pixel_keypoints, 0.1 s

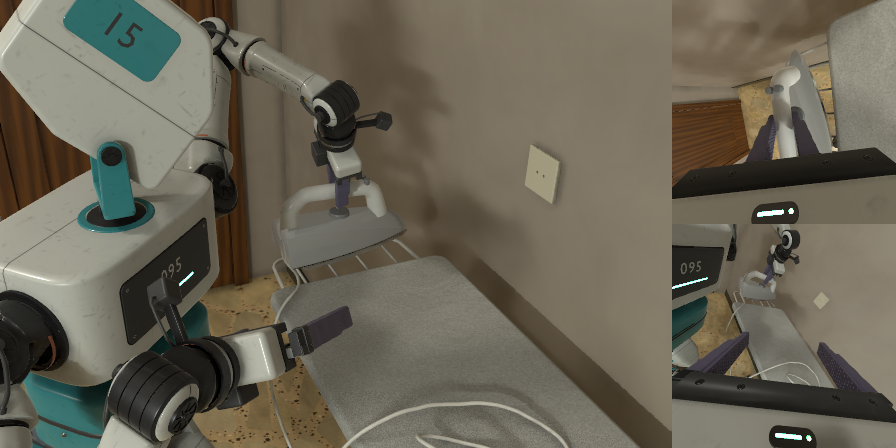R -53 125 879, 41 -9 91, 88 -25 -42, 128. L 5 -61 1445, 2 54 84, 34 79 -51, 29. Camera 1669, 0 -87 -49

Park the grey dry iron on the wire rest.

R402694499 L501408504505474506498451502
